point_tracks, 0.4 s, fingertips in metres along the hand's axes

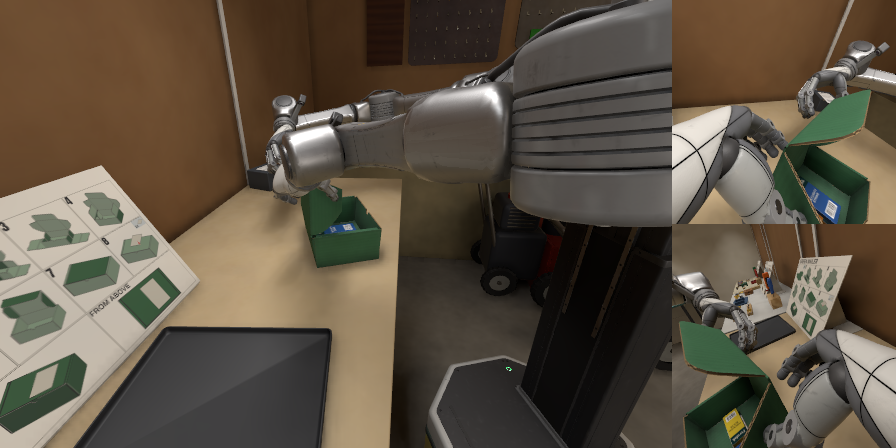R -100 -150 864, 59 79 -18, -68 36 -64, 55, tips 13 15 134, 25 86 135, 6 86 135, -11 87 132. L -45 -69 691, 40 29 87, 88 15 -46, 75, tips 11 -4 133, 25 -96 136, 6 -96 135, -12 -97 131. Camera 1263, -4 -90 -43
0: (272.6, 133.7, 0.886)
1: (307.9, 163.4, 0.888)
2: (286.6, 170.4, 0.840)
3 thumb: (0.013, 0.015, 0.134)
4 index: (0.025, 0.086, 0.135)
5 middle: (0.006, 0.086, 0.135)
6 ring: (-0.011, 0.087, 0.132)
10: (283.6, 165.8, 0.587)
11: (333.4, 193.3, 0.669)
12: (295.5, 188.4, 0.713)
13 thumb: (0.011, -0.004, 0.133)
14 index: (0.025, -0.096, 0.136)
15 middle: (0.006, -0.096, 0.135)
16 ring: (-0.012, -0.097, 0.131)

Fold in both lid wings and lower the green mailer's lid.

0: (275.0, 134.4, 0.874)
1: (310.7, 164.5, 0.876)
2: (289.3, 171.6, 0.828)
3 thumb: (0.013, 0.014, 0.134)
4 index: (0.025, 0.087, 0.135)
6 ring: (-0.011, 0.088, 0.132)
10: (283.2, 164.8, 0.590)
11: (332.5, 192.3, 0.672)
12: (295.4, 187.5, 0.715)
13 thumb: (0.011, -0.006, 0.134)
15 middle: (0.006, -0.097, 0.135)
16 ring: (-0.011, -0.097, 0.131)
